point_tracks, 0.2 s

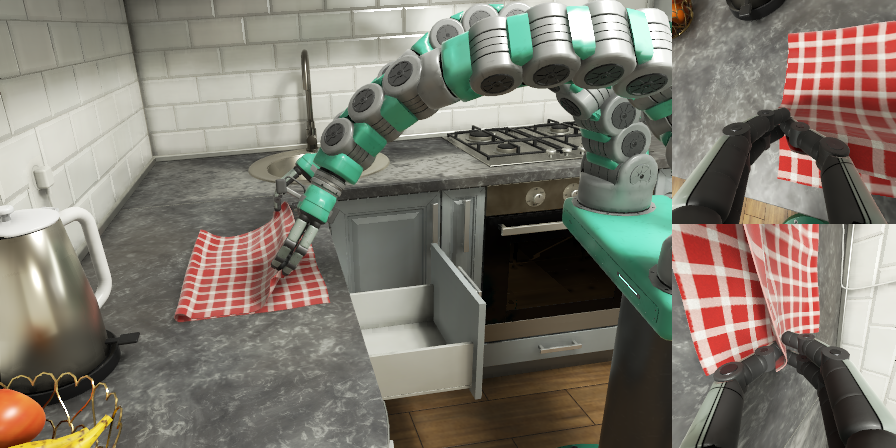R -128 -42 1237, -69 72 5, -69 -64 -35, 0, tips 0 -8 146, 12 6 148, -12 4 147. L -94 69 936, -49 87 -2, -18 -8 98, 0, tips 0 4 146, 12 -1 147, -12 -6 148. Camera 1324, -6 -93 -36
0: (315.7, 168.0, 1.231)
1: (283.6, 207.7, 1.241)
2: (277.4, 202.2, 1.234)
3: (0.000, -0.008, 0.146)
4: (0.012, 0.006, 0.148)
5: (-0.012, 0.004, 0.147)
10: (315.4, 202.9, 0.938)
11: (281.9, 260.7, 0.946)
12: (282.8, 262.4, 0.926)
13: (0.000, 0.004, 0.146)
14: (0.012, -0.001, 0.147)
15: (-0.012, -0.006, 0.148)

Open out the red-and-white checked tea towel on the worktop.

0: (317.3, 171.3, 1.235)
1: (286.4, 211.6, 1.247)
2: (280.1, 206.3, 1.240)
3: (0.000, 0.006, 0.140)
4: (0.012, -0.006, 0.142)
5: (-0.012, -0.006, 0.143)
10: (317.7, 206.1, 0.947)
11: (286.8, 265.0, 0.951)
12: (288.7, 266.8, 0.932)
13: (0.000, -0.009, 0.140)
14: (0.012, 0.008, 0.143)
15: (-0.012, 0.007, 0.143)
